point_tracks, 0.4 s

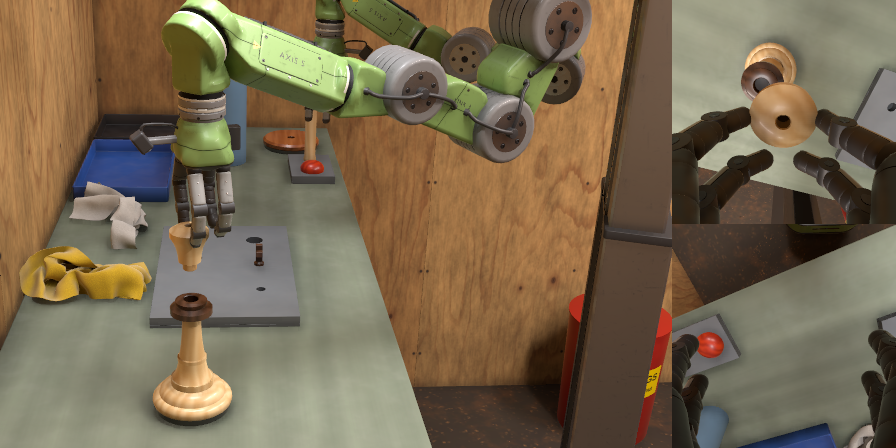R -20 -244 1959, -4 92 38, -24 36 -90, 126, tips 18 -74 147, 18 74 147, -18 74 147, -18 -74 147. L -175 3 1237, -4 92 38, -38 -37 85, 46, tips 18 30 147, 18 -32 147, -18 -16 144, -18 16 143. Base. Camera 735, 4 -92 -38
0: (328.0, 48.8, 1.913)
1: (334.1, 97.6, 2.024)
2: (316.5, 114.9, 1.893)
3: (0.018, -0.074, 0.147)
4: (0.018, 0.074, 0.147)
5: (-0.018, 0.074, 0.147)
6: (-0.018, -0.074, 0.147)
10: (201.3, 137.6, 1.192)
11: (195.7, 215.9, 1.266)
12: (208.7, 234.4, 1.209)
13: (0.018, 0.030, 0.147)
14: (0.018, -0.032, 0.147)
15: (-0.018, -0.016, 0.144)
16: (-0.018, 0.016, 0.143)
base: (0.000, 0.000, 0.000)

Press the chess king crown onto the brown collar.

0: (328.0, 48.8, 1.913)
1: (334.2, 97.7, 2.025)
2: (316.6, 114.9, 1.893)
10: (202.3, 154.4, 1.173)
11: (197.4, 235.2, 1.240)
12: (208.3, 250.4, 1.196)
13: (0.018, 0.019, 0.144)
14: (0.018, -0.016, 0.143)
